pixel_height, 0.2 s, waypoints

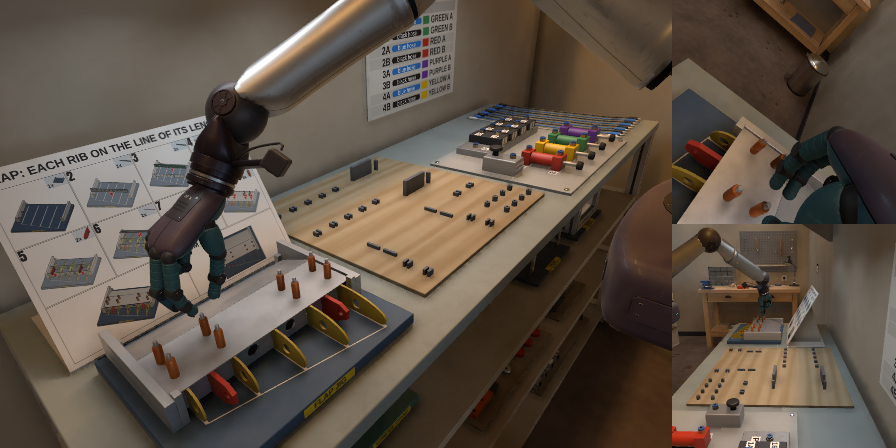R -194 326 455, 1 100 0, -68 1 -74, 21, tips 15 29 124, 24 65 125, 7 64 125, -10 40 66, -21 39 60. Base. Camera 444, -3 46 89, 100 7 0

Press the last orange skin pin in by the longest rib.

R198297118500500500500t500499500i501501500m500500500r500500499l501500499 B500500500
